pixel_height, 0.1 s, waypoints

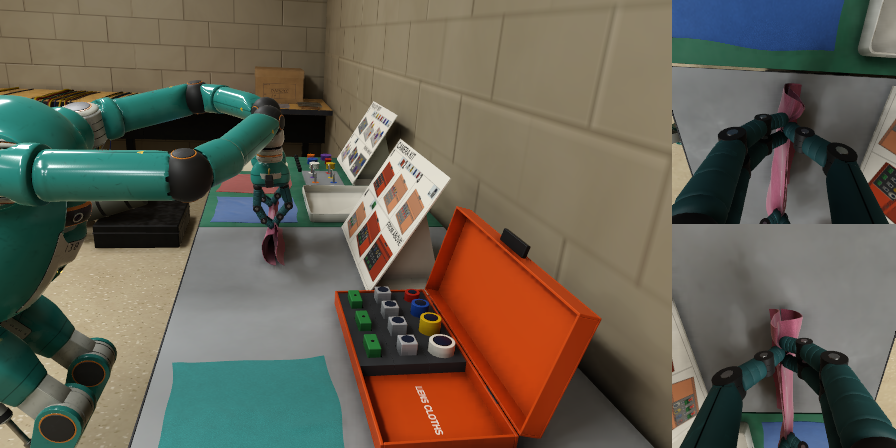R -131 418 1167, 5 100 0, -99 5 -14, 0, tips 0 -8 145, 12 3 147, -12 4 147. L -155 418 1336, 5 100 1, 99 -5 14, 0, tips 0 8 145, 12 -3 146, -12 -3 147. Base. Camera 518, 2 34 94, 100 -5 0

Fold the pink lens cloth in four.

R263226086501500496500t500521489i500483492m500483491 L262204085500500496500t500479489i500515492m500517491 B500500500
